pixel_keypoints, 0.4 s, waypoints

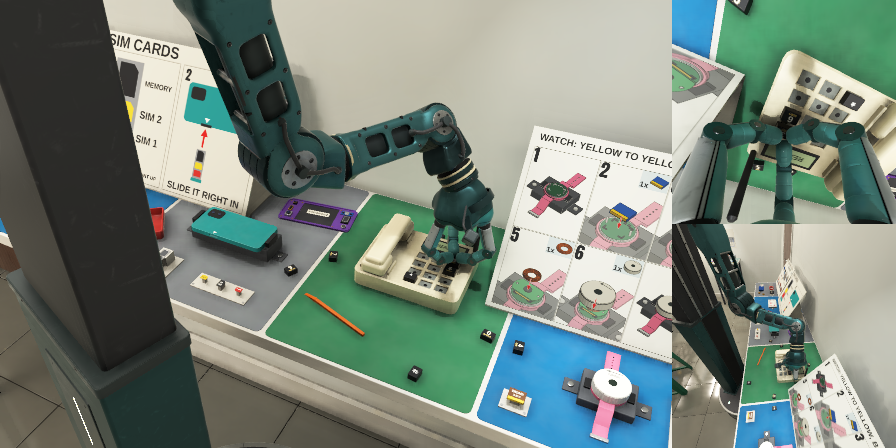R 201 60 1051, 0 79 61, -84 -33 42, 6, tips 0 -11 136, 11 6 136, -9 5 136. Base. Camera 734, 0 -79 -61

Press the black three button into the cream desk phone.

R625468502621556503610550501t500501500i499499500m500500500 B500500500
